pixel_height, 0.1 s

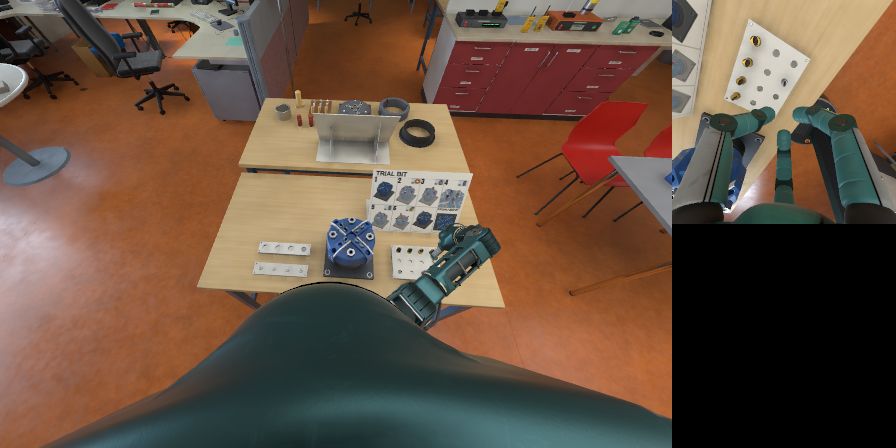R 380 746 333, 0 100 0, -8 0 -100, 26, tips 0 -21 153, 18 10 152, -18 11 153. Camera 958, 0 85 53, 100 0 0

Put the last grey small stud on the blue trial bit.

R438255195500500500501i500500500m500500500
